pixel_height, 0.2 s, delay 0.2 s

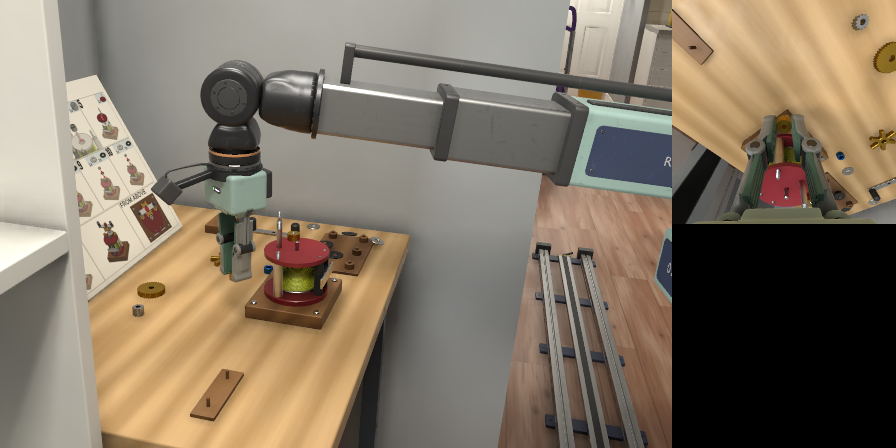R -116 379 806, 0 100 0, -63 0 78, 17. Base. Camera 466, 2 36 93, 100 -4 0

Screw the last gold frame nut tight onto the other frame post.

R276227130500428500494 B500500500
